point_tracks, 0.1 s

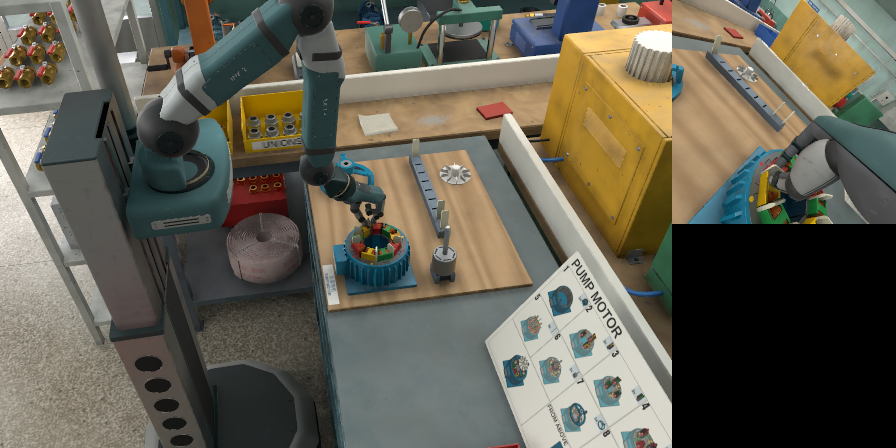R 81 -9 1457, 8 71 70, 97 -23 12, 1, tips 15 36 123, 16 58 125, 6 45 63. Base. Camera 1113, -4 -73 -68
0: (366.1, 182.1, 1.374)
1: (364.3, 220.3, 1.456)
2: (372.5, 218.4, 1.459)
3: (0.015, 0.036, 0.123)
4: (0.016, 0.058, 0.125)
5: (0.006, 0.045, 0.063)
base: (0.000, 0.000, 0.000)

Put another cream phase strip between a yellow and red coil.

0: (367.2, 177.8, 1.346)
1: (364.8, 216.4, 1.430)
2: (374.8, 214.4, 1.432)
3: (0.015, 0.033, 0.124)
4: (0.016, 0.059, 0.126)
